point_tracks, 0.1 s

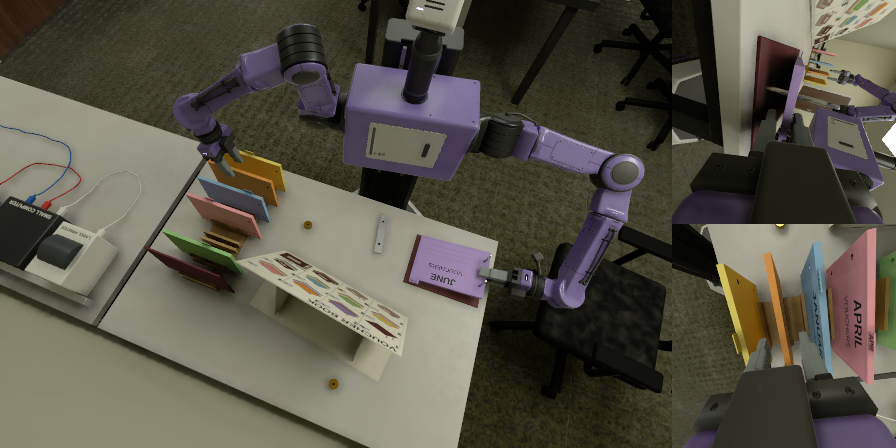R -301 -170 1050, 23 51 83, -36 84 -41, 42. L 432 149 1055, -91 -19 38, -24 -50 -83, 24. Base. Camera 1048, 1 -44 -90
0: (211.0, 135.7, 0.951)
1: (237.4, 156.7, 1.063)
2: (227.2, 173.2, 1.037)
10: (527.1, 284.0, 1.009)
11: (482.6, 270.7, 1.037)
12: (481.2, 276.4, 1.073)
base: (0.000, 0.000, 0.000)

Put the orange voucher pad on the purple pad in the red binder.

0: (215.5, 141.8, 0.971)
1: (240.8, 161.8, 1.083)
2: (230.9, 178.0, 1.057)
10: (531.8, 283.1, 0.995)
11: (485.1, 272.2, 1.040)
12: (486.1, 278.5, 1.073)
